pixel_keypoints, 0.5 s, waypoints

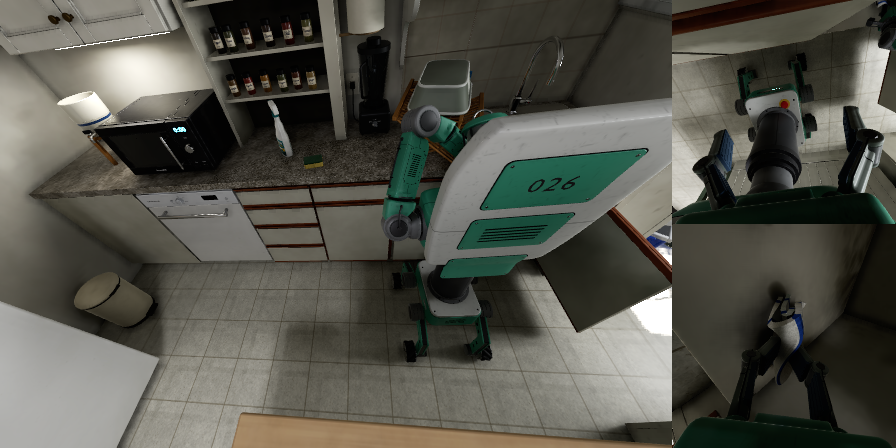R 1198 124 1609, 35 -12 93, 14 -97 -18, 9. L 605 -79 1100, 12 66 74, 99 -8 -9, 116. Base. Camera 1581, -12 -66 -75

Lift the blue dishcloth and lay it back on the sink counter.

R687518474680516475680514478 L638443500 B500500500
